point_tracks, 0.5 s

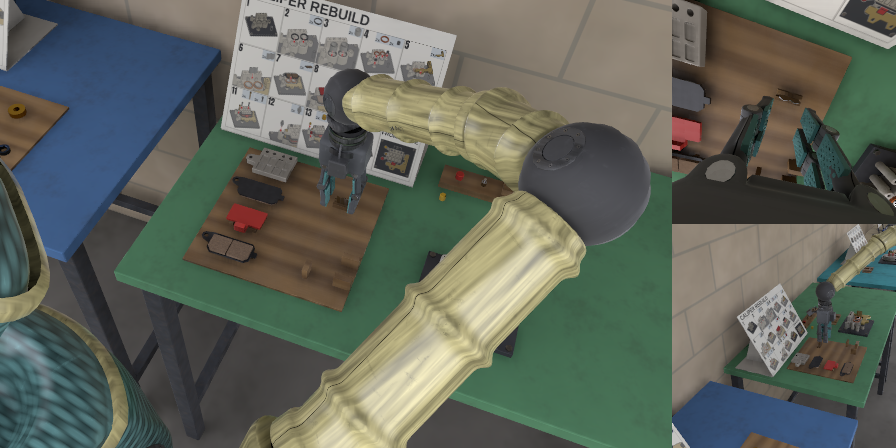R 10 -55 1197, -6 62 78, 94 29 -16, 39. Base. Camera 971, 7 -62 -78
0: (345.1, 146.6, 1.103)
1: (325.3, 188.6, 1.202)
2: (355.7, 197.6, 1.193)
base: (0.000, 0.000, 0.000)

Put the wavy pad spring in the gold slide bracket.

0: (346.3, 152.1, 1.129)
1: (326.7, 193.0, 1.227)
2: (356.6, 201.6, 1.218)
